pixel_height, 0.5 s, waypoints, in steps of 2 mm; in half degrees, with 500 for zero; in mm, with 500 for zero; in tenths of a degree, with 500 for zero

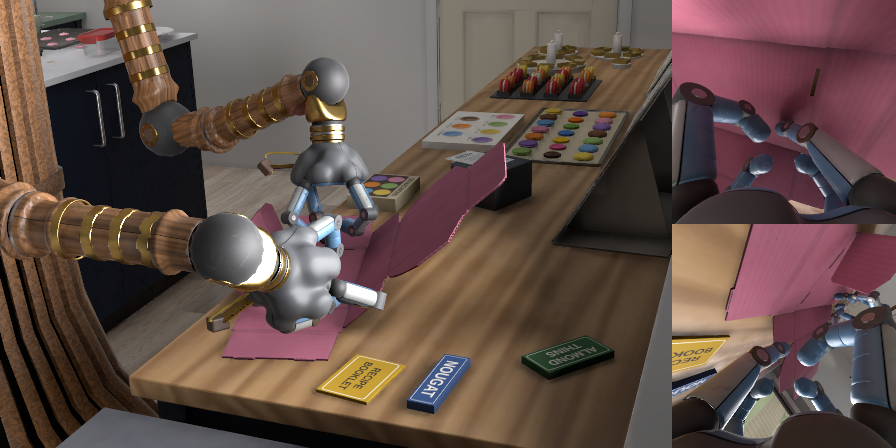R -31 538 1202, 39 55 74, 28 -83 48, 15, tips 0 -1 178, 34 0 132, 0 34 133, -34 0 132. L -34 596 1529, 0 96 -28, -67 21 71, 10, tips 0 -5 175, 35 0 132, 0 -35 132, -34 0 132. Base. Camera 1411, -2 34 94, 100 5 0

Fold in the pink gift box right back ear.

R369314419505490495501t500500500i500500500m500500500r500500501 L330255401501500502527t500526513i499501500m500500500r500500500 B500500500
